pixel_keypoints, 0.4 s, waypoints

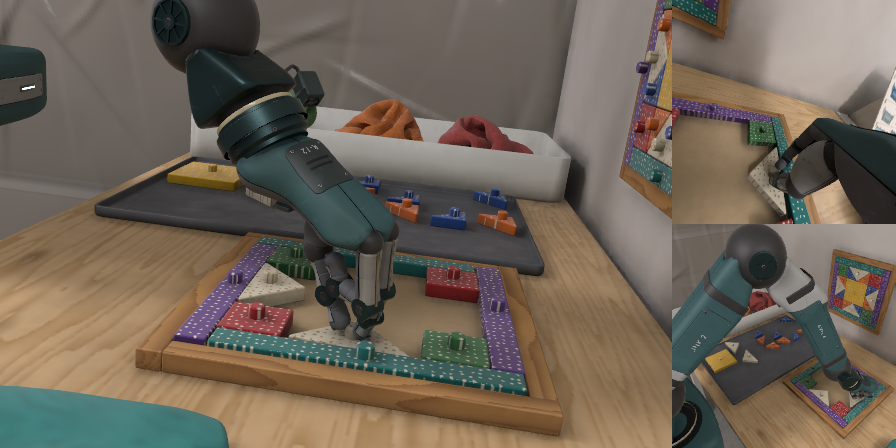R 12 70 503, 6 91 42, 70 26 -66, 0, tips 14 36 124, 16 56 125, 6 44 69. Base. Camera 1033, 9 -96 -28

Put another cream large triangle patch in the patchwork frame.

R503416496504638497522652497t499504499i501497499m500500500 B500500500
